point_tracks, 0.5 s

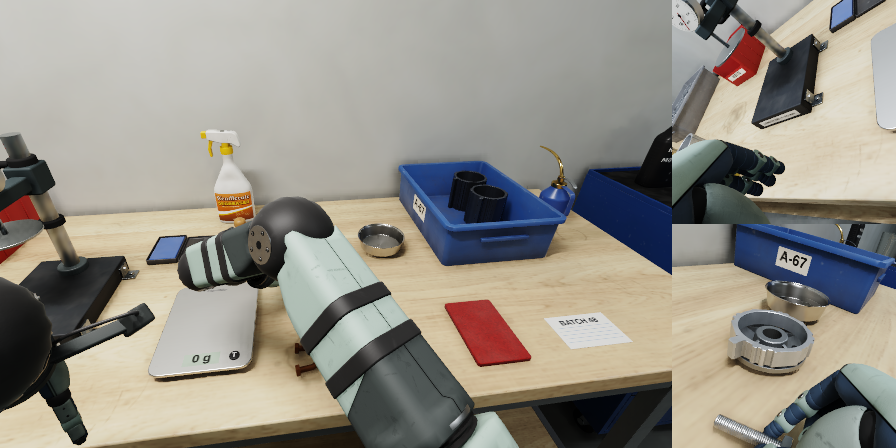R -112 121 766, -16 44 89, 96 -14 24, 0, tips 13 30 104, 14 47 106, 5 37 58, -8 34 51. L -288 187 355, 0 86 50, 80 31 -52, 81, tips 13 10 103, 18 -89 104, 3 -89 105, -11 -90 102. Camera 512, 0 -86 -51
0: (287.1, 258.7, 0.660)
1: (280.8, 278.0, 0.764)
2: (289.7, 276.4, 0.768)
3: (0.013, 0.030, 0.104)
4: (0.014, 0.047, 0.106)
5: (0.005, 0.037, 0.058)
6: (-0.008, 0.034, 0.051)
10: (0.9, 319.4, 0.295)
11: (77.0, 433.1, 0.329)
12: (40.9, 376.5, 0.381)
13: (0.013, 0.010, 0.103)
14: (0.018, -0.089, 0.104)
15: (0.003, -0.089, 0.105)
16: (-0.011, -0.090, 0.102)

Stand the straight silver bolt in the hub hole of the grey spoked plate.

0: (285.9, 245.0, 0.643)
1: (279.7, 266.6, 0.747)
2: (288.8, 265.0, 0.752)
3: (0.014, 0.035, 0.103)
4: (0.015, 0.042, 0.104)
5: (0.005, 0.037, 0.055)
6: (-0.008, 0.035, 0.049)
10: (0.2, 319.8, 0.294)
11: (76.7, 433.6, 0.328)
12: (40.5, 376.7, 0.381)
